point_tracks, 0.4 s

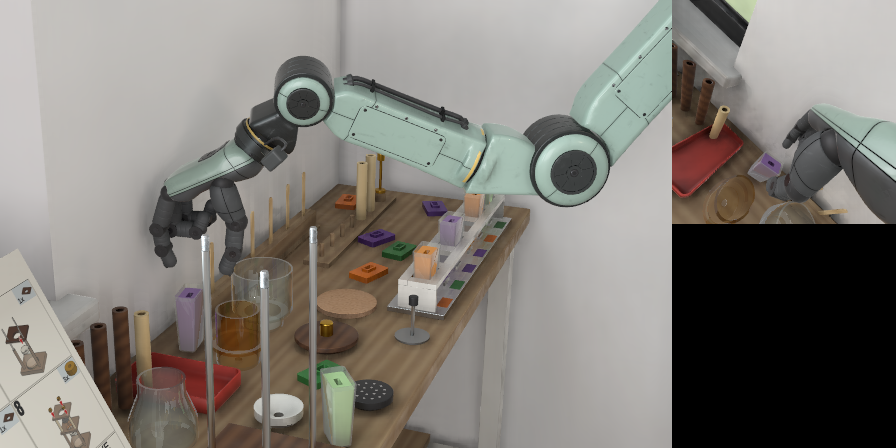R -178 44 1440, -6 93 37, -98 -12 14, 35, tips 19 19 149, 20 93 150, 8 53 89, -13 49 79. Base. Camera 681, 1 -94 -35
0: (198.3, 169.2, 1.397)
1: (217.6, 260.2, 1.436)
2: (176.0, 254.9, 1.444)
3: (0.019, 0.019, 0.149)
4: (0.020, 0.093, 0.150)
5: (0.008, 0.053, 0.089)
6: (-0.013, 0.049, 0.079)
base: (0.000, 0.000, 0.000)

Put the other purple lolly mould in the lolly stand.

0: (196.7, 172.7, 1.399)
1: (213.7, 263.2, 1.440)
2: (176.1, 258.2, 1.447)
3: (0.019, 0.023, 0.149)
4: (0.020, 0.089, 0.150)
